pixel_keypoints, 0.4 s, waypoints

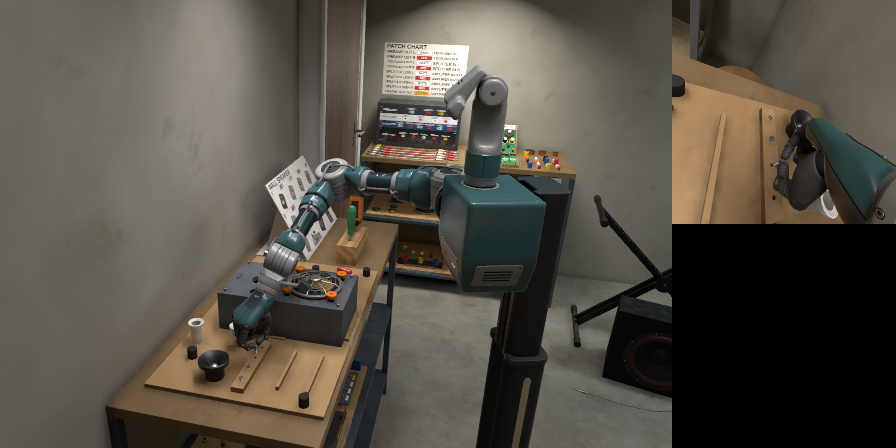R -199 302 1332, -2 93 37, -68 26 -68, 0, tips 17 35 106, 19 54 107, 7 43 71, -10 40 63, -22 39 57. Base. Camera 836, 2 -93 -37

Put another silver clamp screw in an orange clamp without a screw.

R418577496423640496417645495t500501499i500499499m500500500r500500500l500500500 B500500500
